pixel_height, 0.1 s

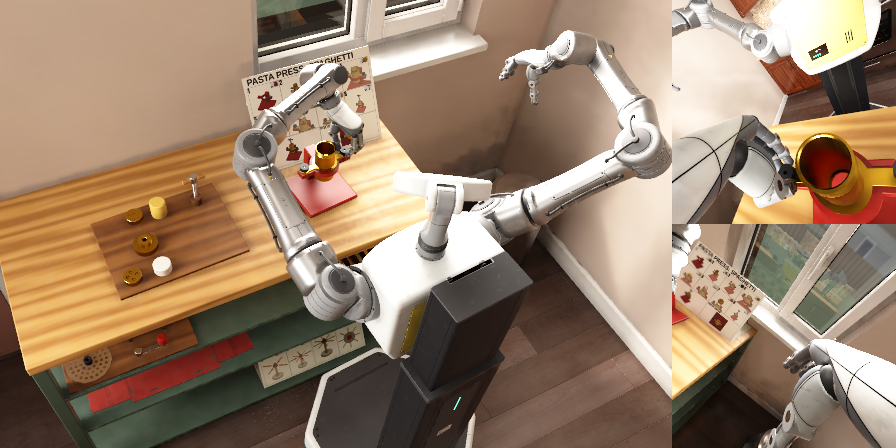R 586 1206 1468, 0 100 0, -51 0 86, 104, tips 9 -10 133, 25 112 135, 7 113 135, -11 113 131. L 112 1395 1387, 0 100 0, -89 0 45, 17, tips 16 -33 134, 25 -66 136, 7 -66 136, -11 -44 66. Base. Camera 1554, 5 78 62, 100 -6 0

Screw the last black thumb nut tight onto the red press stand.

R518087347 L344149158500523500485t503468486i498516493m499516492r500499497 B500500500
